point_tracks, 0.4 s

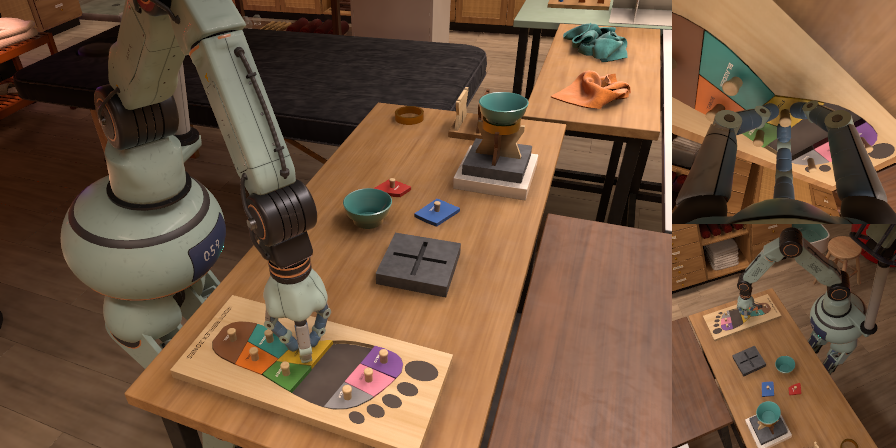R -52 191 918, 8 82 56, 95 11 -30, 17, tips 0 -16 146, 15 8 146, -15 8 147. Base. Camera 1570, -7 -81 -58
0: (292.7, 286.2, 0.851)
1: (291.3, 342.3, 0.924)
2: (313.2, 346.4, 0.913)
3: (0.000, -0.016, 0.146)
4: (0.015, 0.008, 0.146)
5: (-0.015, 0.008, 0.147)
base: (0.000, 0.000, 0.000)

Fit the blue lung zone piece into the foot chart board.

0: (292.5, 285.2, 0.849)
1: (287.8, 340.8, 0.924)
2: (316.5, 346.1, 0.910)
3: (0.000, -0.022, 0.146)
4: (0.019, 0.011, 0.146)
5: (-0.020, 0.012, 0.147)
